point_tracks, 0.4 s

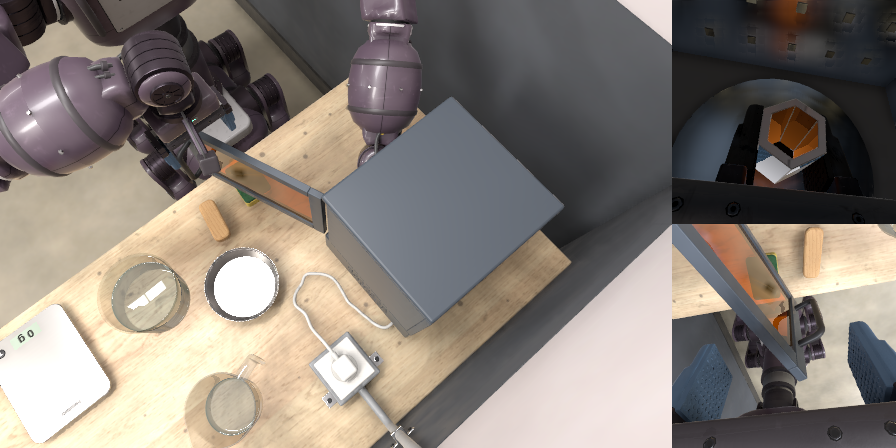R -214 -135 746, 1 30 95, -77 61 -19, 94. L 175 26 905, 58 79 20, -77 61 -18, 33. Camera 997, 0 -30 -95
0: (171.6, 93.1, 0.632)
1: (227.0, 115.3, 0.757)
2: (166.3, 157.6, 0.736)
10: (392.4, 185.5, 0.881)
11: (417.4, 245.7, 0.900)
12: (438.2, 228.3, 0.910)

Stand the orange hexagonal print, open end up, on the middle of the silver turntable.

0: (171.7, 93.1, 0.632)
1: (227.1, 115.3, 0.757)
2: (166.4, 157.6, 0.736)
10: (392.4, 185.5, 0.881)
11: (412.0, 250.2, 0.898)
12: (443.5, 224.0, 0.912)
